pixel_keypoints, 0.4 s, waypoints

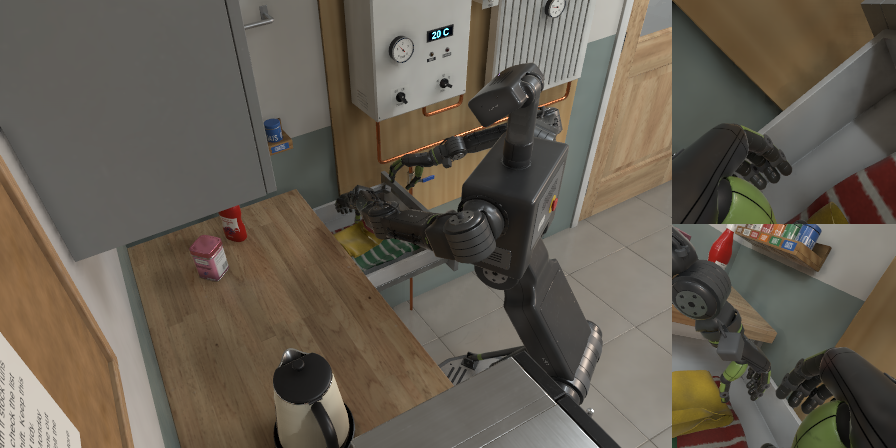R 229 -146 1844, -41 76 50, -90 -44 -7, 43, tips 15 18 124, 21 76 125, 4 77 125, -13 77 122, -27 78 110. L 62 -34 1934, 2 68 74, 42 66 -62, 44, tips 15 -17 124, 21 -76 125, 4 -77 125, -13 -77 122, -28 -79 109. Base. Camera 2002, -9 -78 -62

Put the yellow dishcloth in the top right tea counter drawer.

R580395500570442499556432500t500500500m500500500r500500500l500500500 L518437473518477481513462476t500500500i500500500m500500500r500500500 B500500500
